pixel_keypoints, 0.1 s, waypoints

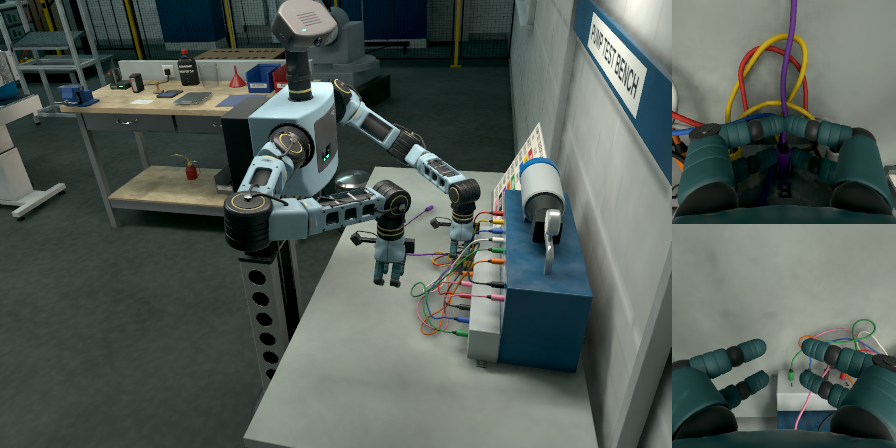R 128 137 1212, 6 86 50, 26 -50 82, 29, tips 19 -23 109, 19 23 109, -19 23 109, -19 -23 109. L 372 102 1561, 7 87 50, 28 -49 82, 0, tips 19 5 108, 19 -6 108, -19 -12 108, -19 12 107. Base. Camera 917, -6 -86 -50

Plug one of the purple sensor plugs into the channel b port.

R553521500552596500555577500t500499500i500500500m500500500r500499500 L624498500622542508622556492t500519501i500481501m500488501r500512502 B500500500
